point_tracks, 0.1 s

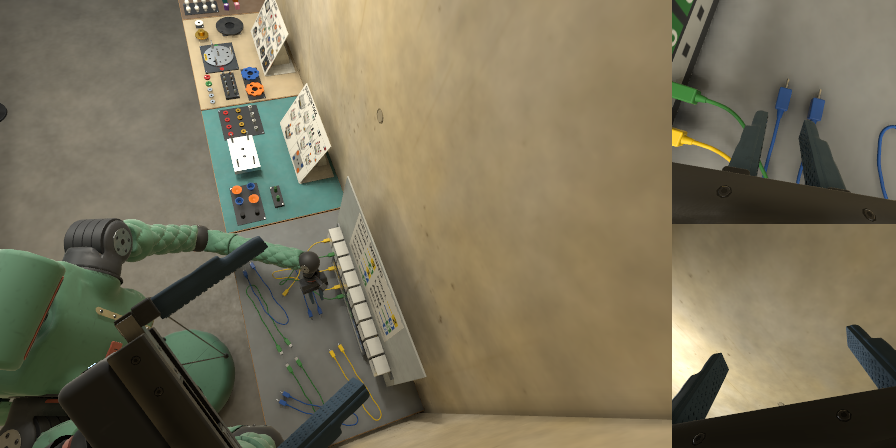R -25 69 247, 76 -54 36, 56 82 5, 110. L -81 319 1560, 12 81 58, -92 31 -24, 31. Base. Camera 2463, 10 -45 -89
0: (126.9, 463.3, 0.204)
1: (242.7, 246.2, 0.244)
2: (352.0, 401.9, 0.250)
10: (311.5, 277.5, 1.491)
11: (310.5, 300.0, 1.554)
12: (321.5, 295.6, 1.566)
base: (0.000, 0.000, 0.000)

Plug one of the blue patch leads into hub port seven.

0: (125.5, 464.7, 0.203)
1: (241.7, 247.0, 0.243)
2: (351.3, 402.9, 0.250)
10: (312.5, 280.4, 1.501)
11: (310.8, 302.6, 1.563)
12: (321.9, 298.5, 1.576)
